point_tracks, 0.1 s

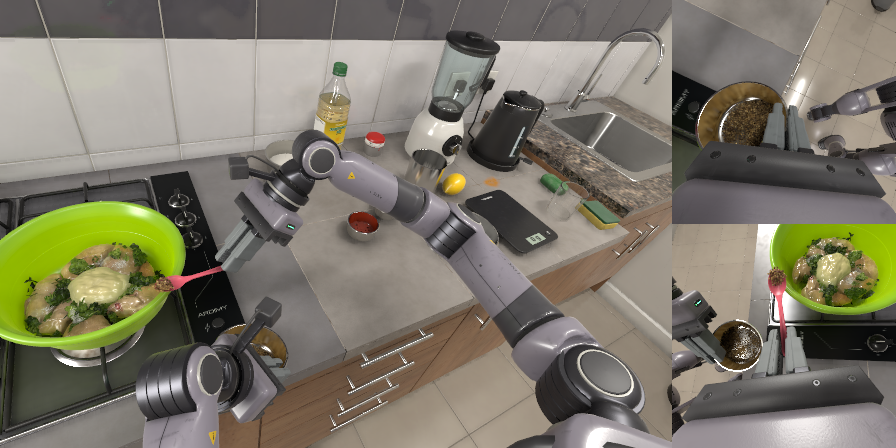R -163 55 570, -65 75 15, -60 -62 50, 11. L -88 217 542, 29 32 90, 68 60 -43, 8. Camera 624, 17 -71 -68
0: (277.5, 199.4, 0.552)
1: (233.6, 265.4, 0.562)
2: (224.3, 251.9, 0.578)
10: (230.3, 375.5, 0.433)
11: (280.6, 378.9, 0.536)
12: (269.0, 364.3, 0.548)

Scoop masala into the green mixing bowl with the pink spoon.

0: (240.1, 195.2, 0.546)
1: (193.9, 257.8, 0.561)
2: (189.0, 248.8, 0.571)
10: (230.3, 375.6, 0.433)
11: (278.9, 376.8, 0.537)
12: (270.6, 366.2, 0.546)
